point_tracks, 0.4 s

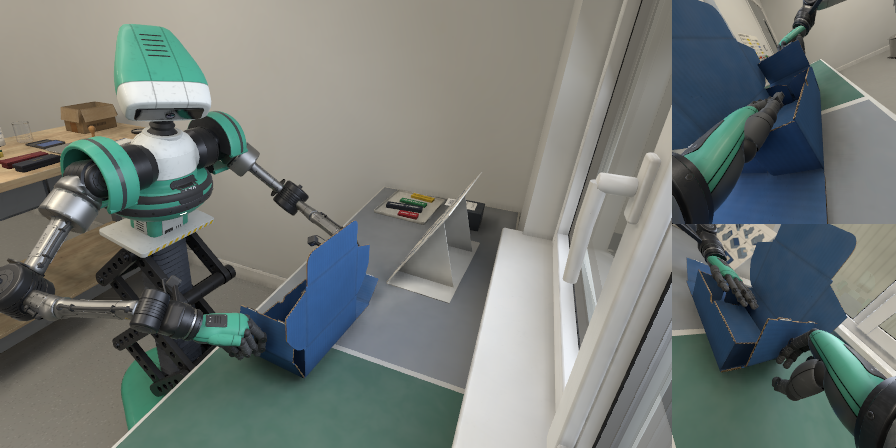R -184 265 874, 27 78 56, 94 -34 2, 20, tips 15 29 125, 23 64 125, 7 65 126, -10 41 66, -21 39 60. L -50 232 1114, -32 95 1, 11 3 99, 28, tips 54 -104 75, 26 -141 100, 4 -154 102, -17 -145 97, -40 -122 85. Base. Camera 710, 3 -90 -44
0: (222.3, 311.8, 0.807)
1: (237.5, 353.5, 0.874)
2: (255.8, 346.7, 0.875)
3: (0.015, 0.029, 0.125)
4: (0.023, 0.064, 0.125)
5: (0.007, 0.065, 0.126)
6: (-0.010, 0.041, 0.066)
7: (-0.021, 0.039, 0.060)
10: (330.7, 267.7, 1.114)
11: (317.6, 308.9, 1.138)
12: (314.8, 312.1, 1.090)
13: (0.054, -0.104, 0.075)
14: (0.026, -0.141, 0.100)
15: (0.004, -0.154, 0.102)
16: (-0.017, -0.145, 0.097)
17: (-0.040, -0.122, 0.085)
base: (0.000, 0.000, 0.000)

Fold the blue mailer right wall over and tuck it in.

0: (238.4, 293.7, 0.817)
1: (251.5, 336.9, 0.883)
2: (268.6, 326.4, 0.894)
4: (0.024, 0.066, 0.126)
5: (0.007, 0.064, 0.126)
6: (-0.010, 0.040, 0.065)
10: (331.3, 272.9, 1.121)
11: (316.6, 313.2, 1.145)
12: (314.1, 316.5, 1.099)
13: (0.050, -0.106, 0.074)
14: (0.027, -0.143, 0.097)
15: (0.004, -0.153, 0.102)
17: (-0.040, -0.121, 0.086)
